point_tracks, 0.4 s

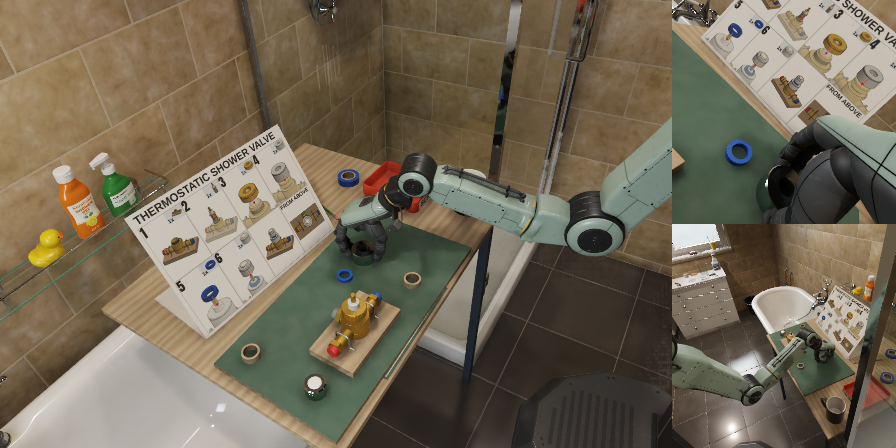R 62 63 1204, 9 76 65, -91 -21 37, 49, tips 19 20 149, 31 87 150, 9 89 150, -14 49 70. Camera 1691, -9 -75 -65
0: (358.5, 210.2, 1.127)
1: (375.3, 253.3, 1.192)
2: (348.0, 246.5, 1.217)
3: (0.019, 0.020, 0.149)
4: (0.031, 0.087, 0.150)
5: (0.009, 0.089, 0.150)
6: (-0.014, 0.049, 0.070)

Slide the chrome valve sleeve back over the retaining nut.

0: (358.1, 201.6, 1.111)
1: (372.1, 245.0, 1.179)
2: (350.4, 239.7, 1.199)
3: (0.021, 0.044, 0.144)
4: (0.030, 0.076, 0.148)
5: (0.008, 0.077, 0.146)
6: (-0.014, 0.051, 0.068)
